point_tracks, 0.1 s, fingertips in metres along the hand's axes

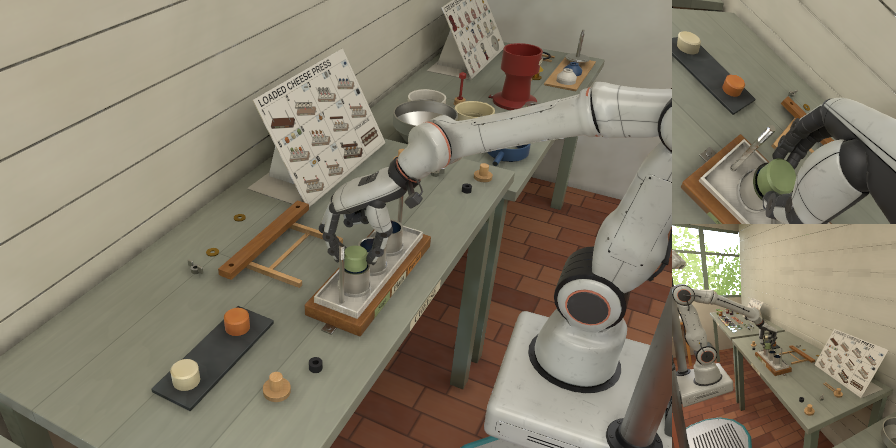R 40 58 1354, -2 83 56, -96 -17 22, 42, tips 21 35 176, 33 98 178, 9 98 177, -15 60 80, -31 59 72. Camera 1772, 0 -83 -56
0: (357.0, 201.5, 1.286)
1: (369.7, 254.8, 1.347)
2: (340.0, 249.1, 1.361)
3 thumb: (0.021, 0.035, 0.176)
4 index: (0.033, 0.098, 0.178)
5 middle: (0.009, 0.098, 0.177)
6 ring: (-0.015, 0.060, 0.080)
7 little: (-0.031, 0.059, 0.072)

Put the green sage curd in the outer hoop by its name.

0: (356.8, 203.5, 1.288)
1: (365.9, 255.9, 1.351)
2: (343.3, 251.6, 1.361)
3 thumb: (0.022, 0.046, 0.174)
4 index: (0.033, 0.092, 0.177)
5 middle: (0.009, 0.092, 0.176)
6 ring: (-0.015, 0.061, 0.079)
7 little: (-0.030, 0.059, 0.073)
